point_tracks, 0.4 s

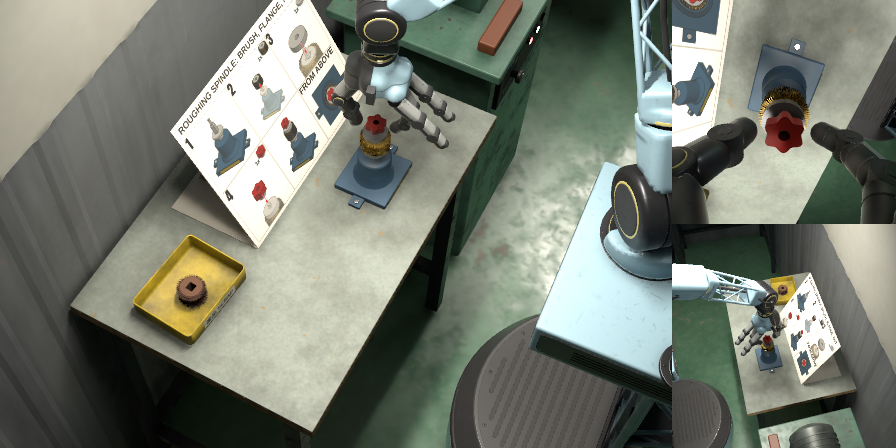R 72 -187 1867, 0 53 85, 97 21 -13, 49, tips 0 -37 176, 30 125 157, 0 35 178, -30 125 157. Camera 1656, 0 -53 -85
0: (377.3, 75.1, 1.766)
1: (356.5, 115.0, 1.872)
2: (394.0, 122.5, 1.863)
3: (0.000, -0.037, 0.176)
4: (0.030, 0.125, 0.157)
5: (0.000, 0.035, 0.178)
6: (-0.030, 0.125, 0.157)

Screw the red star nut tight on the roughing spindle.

0: (377.3, 75.5, 1.765)
1: (358.4, 115.9, 1.871)
2: (392.1, 122.3, 1.863)
3: (0.000, -0.033, 0.176)
5: (0.000, 0.031, 0.178)
6: (-0.030, 0.124, 0.158)
